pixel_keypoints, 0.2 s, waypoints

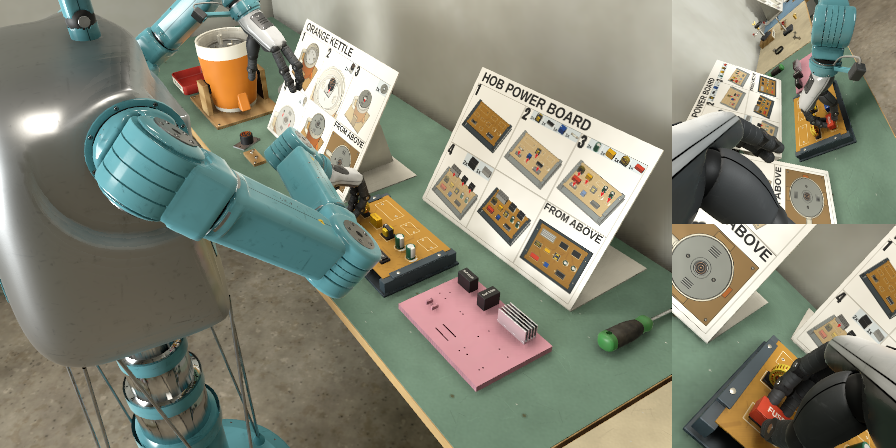R 20 -20 1287, 9 77 63, 85 -39 35, 11, tips 15 35 124, 24 62 125, 6 61 125. L -131 -296 1333, 8 80 60, -80 -30 51, 96, tips 15 12 123, 21 -106 124, 4 -106 125. Base. Camera 808, -8 -80 -60

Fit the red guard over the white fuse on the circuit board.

R504410500504487502513481499t502521492i498489496m499490496 B500500500
